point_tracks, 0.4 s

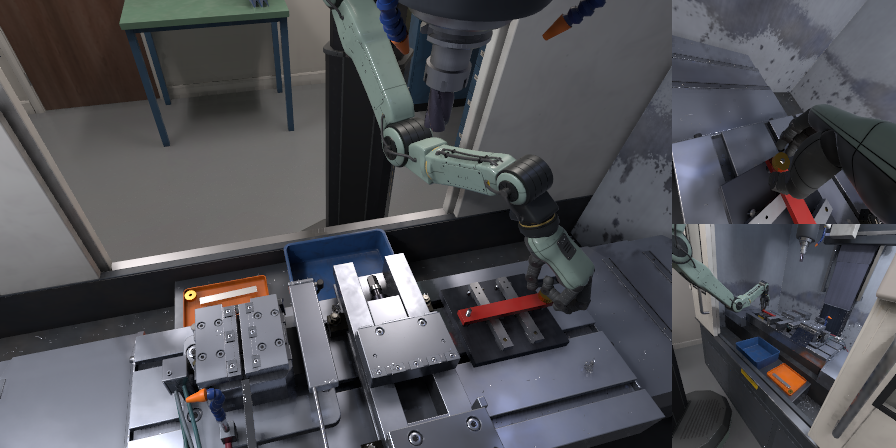R 420 134 861, -2 69 73, 74 50 -45, 38, tips 20 27 149, 31 85 150, 8 85 150, -13 49 79. Base. Camera 1730, 2 -69 -73
0: (572.1, 252.2, 0.773)
1: (533.1, 282.6, 0.874)
2: (561.3, 299.4, 0.848)
3: (0.020, 0.027, 0.149)
4: (0.031, 0.085, 0.150)
5: (0.008, 0.085, 0.150)
6: (-0.013, 0.049, 0.079)
base: (0.000, 0.000, 0.000)

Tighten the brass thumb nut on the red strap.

0: (572.2, 252.1, 0.773)
1: (535.6, 283.7, 0.871)
2: (559.1, 297.7, 0.849)
3: (0.020, 0.033, 0.149)
4: (0.031, 0.080, 0.150)
5: (0.008, 0.080, 0.150)
